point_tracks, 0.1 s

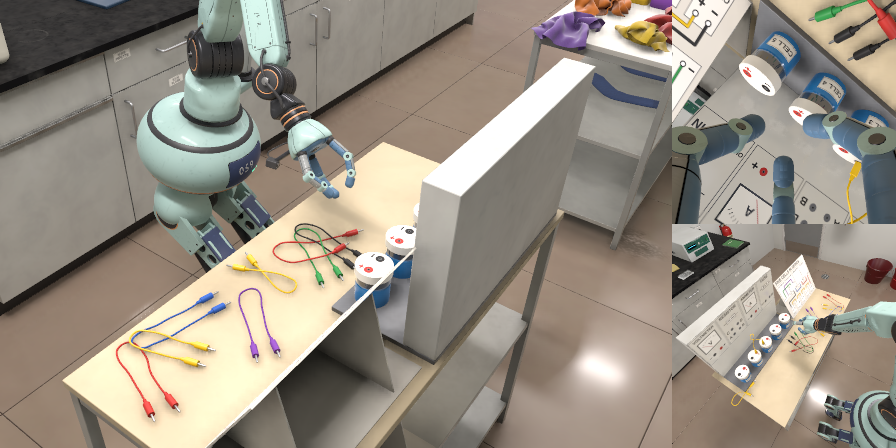R 1 -72 1407, 51 86 -8, 61 -29 74, 36, tips 0 -26 146, 22 13 146, -23 13 147. Base. Camera 984, 2 -79 -61
0: (305.7, 136.7, 1.416)
1: (327.2, 190.7, 1.386)
2: (344.0, 183.8, 1.427)
3: (0.000, -0.026, 0.146)
4: (0.022, 0.013, 0.146)
5: (-0.023, 0.013, 0.147)
base: (0.000, 0.000, 0.000)

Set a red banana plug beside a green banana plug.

0: (314.1, 138.8, 1.421)
1: (327.8, 196.1, 1.398)
2: (346.4, 189.7, 1.436)
3: (0.000, -0.025, 0.146)
4: (0.023, 0.013, 0.146)
